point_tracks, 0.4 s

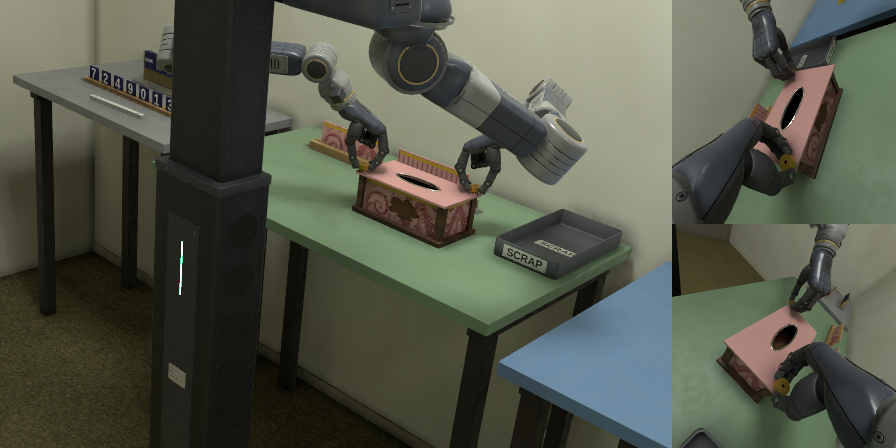R 290 -79 1928, -10 92 39, -87 -27 42, 17, tips 16 31 124, 24 61 125, 6 64 125, -10 41 57, -22 41 51. L 60 -130 1984, -10 91 40, -99 -4 -16, 19, tips 14 -30 124, 23 -63 125, 6 -64 125, -10 -40 57, -21 -41 51. Base. Camera 764, 10 -91 -39
0: (483.8, 129.5, 1.882)
1: (483.2, 187.1, 1.920)
2: (466.4, 182.7, 1.936)
3: (0.016, 0.031, 0.124)
4: (0.024, 0.061, 0.125)
5: (0.006, 0.064, 0.125)
6: (-0.010, 0.041, 0.057)
7: (-0.022, 0.041, 0.051)
10: (369.5, 107.9, 1.937)
11: (354.1, 161.6, 1.981)
12: (371.9, 162.5, 1.987)
13: (0.014, -0.030, 0.124)
14: (0.023, -0.063, 0.125)
15: (0.006, -0.064, 0.125)
16: (-0.010, -0.040, 0.057)
17: (-0.021, -0.041, 0.051)
base: (0.000, 0.000, 0.000)

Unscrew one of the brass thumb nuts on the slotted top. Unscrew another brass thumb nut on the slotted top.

0: (484.1, 128.7, 1.883)
1: (480.2, 184.3, 1.931)
2: (469.7, 183.8, 1.928)
3: (0.015, 0.043, 0.120)
4: (0.023, 0.055, 0.123)
5: (0.006, 0.058, 0.123)
6: (-0.011, 0.042, 0.056)
7: (-0.021, 0.041, 0.052)
10: (369.5, 107.8, 1.939)
11: (359.3, 162.9, 1.977)
12: (367.1, 161.0, 1.994)
13: (0.017, -0.046, 0.120)
14: (0.023, -0.058, 0.123)
15: (0.006, -0.055, 0.122)
16: (-0.011, -0.042, 0.056)
